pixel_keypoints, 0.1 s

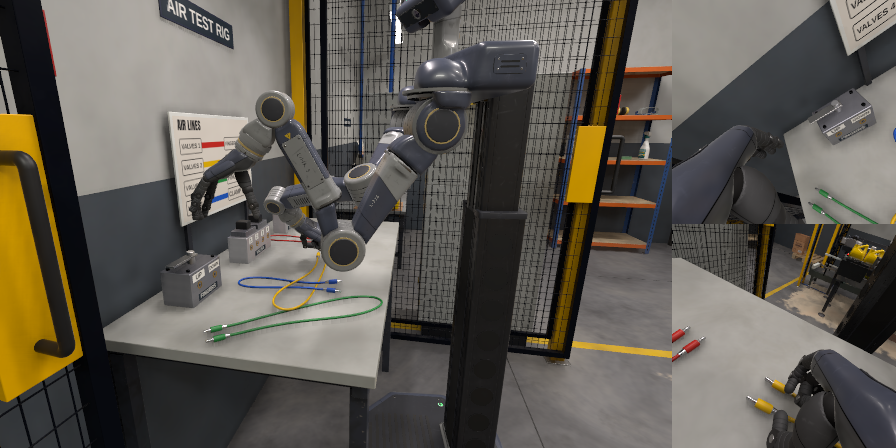R -64 86 1214, 1 80 59, 100 0 -2, 11, tips 18 28 106, 18 66 107, 6 44 74, -10 40 66, -21 39 60. L -224 -23 745, 0 97 26, 100 2 -9, 96, tips 15 12 123, 21 -106 124, 4 -106 125, -13 -107 122, -28 -104 102. Base. Camera 430, 0 -97 -26

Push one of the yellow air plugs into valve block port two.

R479495503478538503484538503t500500500i500500500m500500500r500499500l500500500 L389396500420483500367482500 B500500500
